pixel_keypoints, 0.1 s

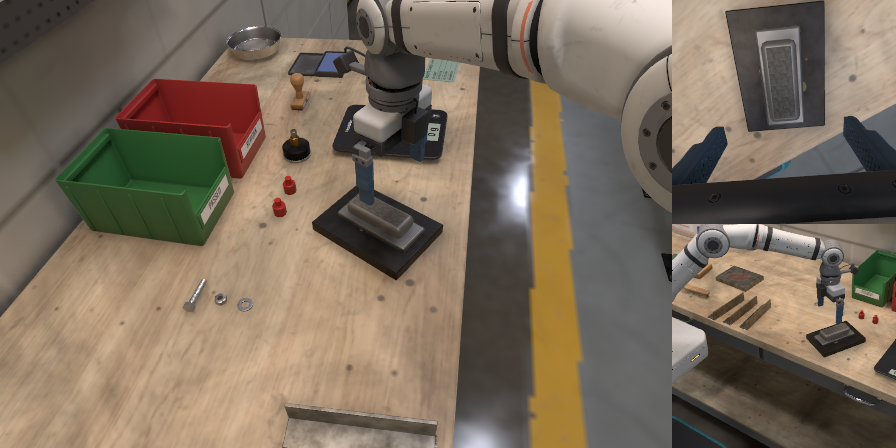R 83 -74 689, 8 70 71, 66 -57 48, 110. Camera 590, -8 -70 -71

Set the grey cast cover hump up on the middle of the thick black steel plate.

done
